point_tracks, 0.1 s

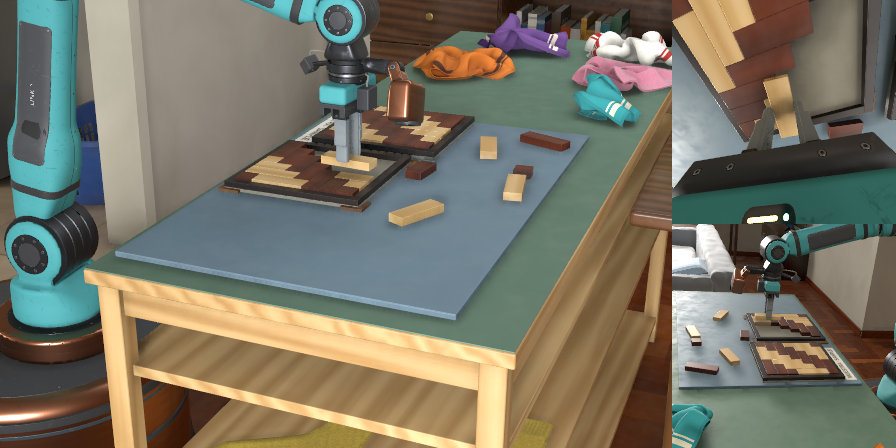R 21 -119 1735, 1 93 38, 48 -33 81, 29. Camera 612, -1 -93 -38
0: (347.2, 78.8, 1.690)
1: (340.4, 154.5, 1.715)
2: (354.4, 146.3, 1.755)

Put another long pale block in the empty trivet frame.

0: (352.6, 80.7, 1.707)
1: (350.3, 153.2, 1.744)
2: (355.1, 149.7, 1.761)
